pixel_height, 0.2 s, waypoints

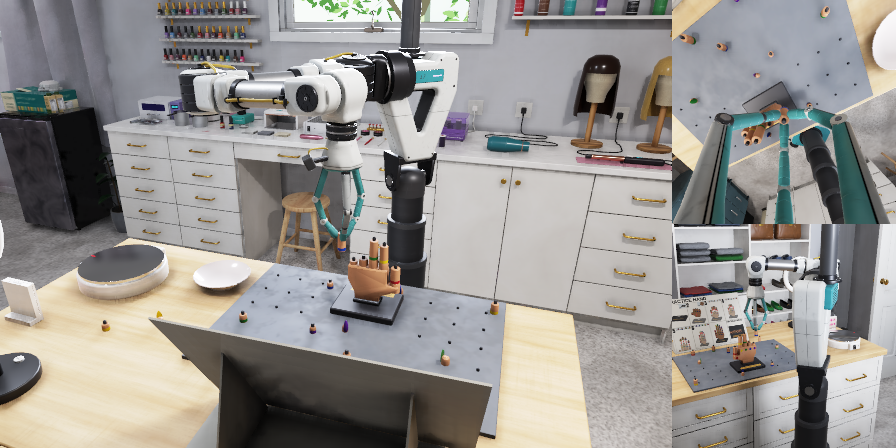R 9 424 928, 0 100 0, -18 0 98, 11, tips 0 -12 199, 11 6 199, -10 6 199. Base. Camera 611, 0 40 92, 100 1 0

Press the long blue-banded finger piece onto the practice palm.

R361233187500500500489t500509497i488494495m511492495 B500500500
